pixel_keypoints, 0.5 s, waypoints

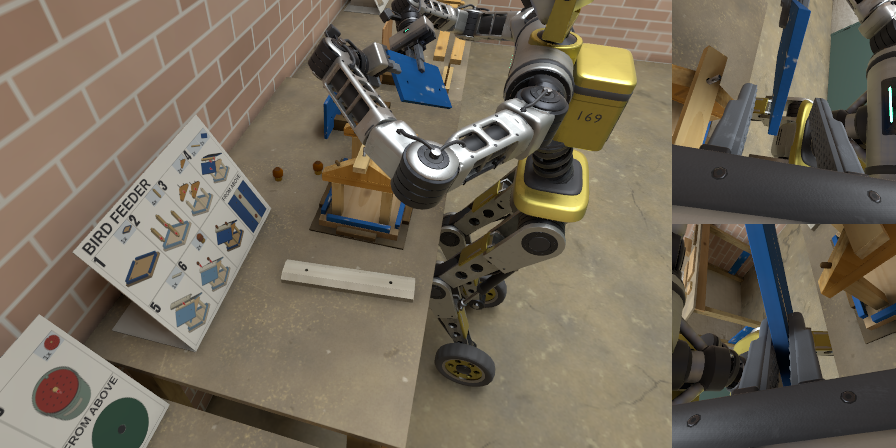R 207 -393 1093, 9 94 -32, -75 28 60, 10. L 109 -327 942, 58 -15 80, 75 -28 -60, 44. Base. Camera 794, 0 -69 -72

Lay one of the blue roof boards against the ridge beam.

R573212500583265503576270498 L535271554573271549550291548 B500500500
